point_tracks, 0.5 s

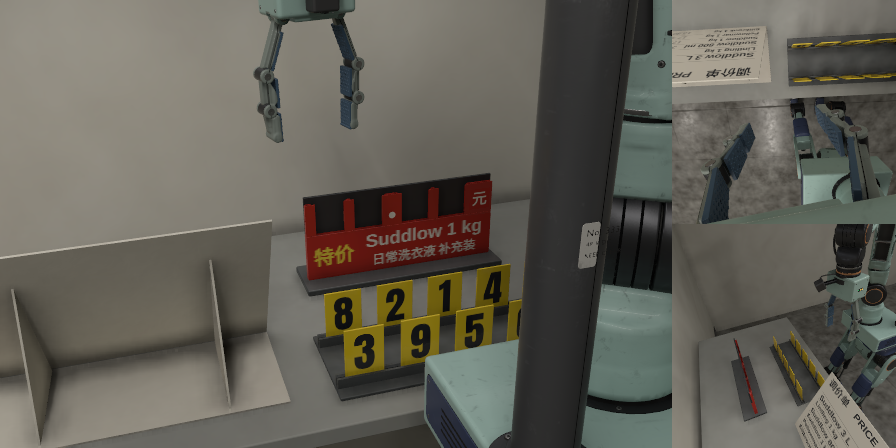R -28 -125 860, 3 92 40, 89 -21 41, 86. Base. Camera 634, -4 -91 -40
0: (306.3, 14.3, 0.812)
1: (270.3, 125.1, 0.838)
2: (350.4, 111.4, 0.882)
base: (0.000, 0.000, 0.000)

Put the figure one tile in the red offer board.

0: (371.4, 55.1, 0.900)
1: (360.0, 152.1, 0.931)
2: (384.7, 142.2, 0.966)
